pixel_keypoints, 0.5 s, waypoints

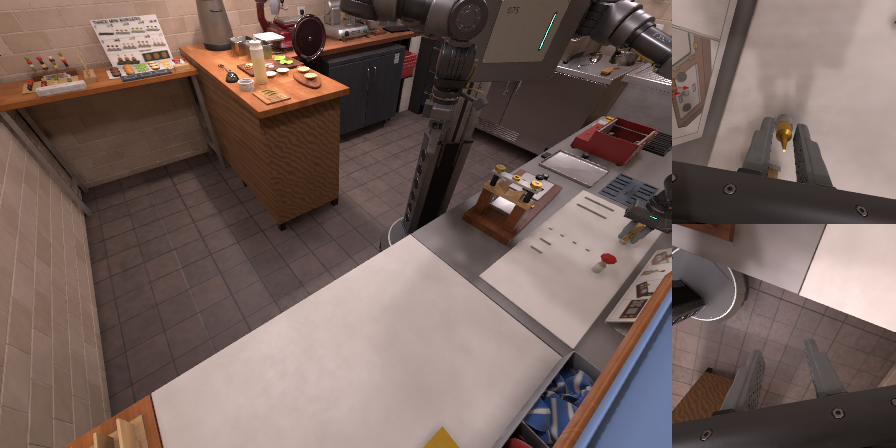R 271 -224 785, 0 71 71, -35 66 -66, 42. L 968 44 927, -1 71 71, -72 -49 48, 22. Base. Camera 1580, 0 -70 -71

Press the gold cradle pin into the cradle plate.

R607315500 L823471487789510483796515494 B500500500
